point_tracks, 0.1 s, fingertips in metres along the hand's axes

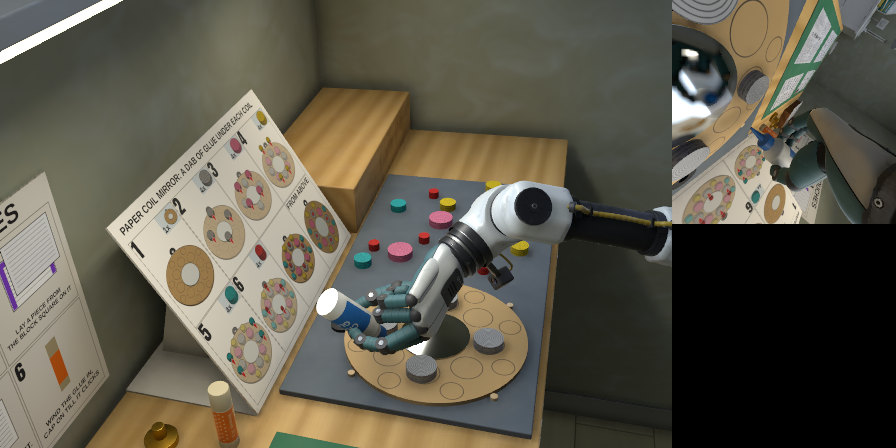R 33 123 910, -93 23 29, -2 75 -67, 30, tips 14 23 124, 24 67 125, 6 68 125, -10 43 56, -22 42 51. Base. Camera 684, -7 -85 -53
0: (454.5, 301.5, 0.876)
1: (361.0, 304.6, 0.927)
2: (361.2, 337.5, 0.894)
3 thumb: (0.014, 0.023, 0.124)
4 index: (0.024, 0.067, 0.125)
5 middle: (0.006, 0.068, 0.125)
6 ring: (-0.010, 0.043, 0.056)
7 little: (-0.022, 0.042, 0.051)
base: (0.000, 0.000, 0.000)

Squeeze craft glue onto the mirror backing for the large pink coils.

0: (456.4, 309.3, 0.887)
1: (361.5, 312.7, 0.925)
2: (362.6, 337.3, 0.905)
3 thumb: (0.016, 0.043, 0.118)
4 index: (0.023, 0.058, 0.123)
5 middle: (0.006, 0.059, 0.122)
6 ring: (-0.010, 0.042, 0.056)
7 little: (-0.021, 0.041, 0.052)
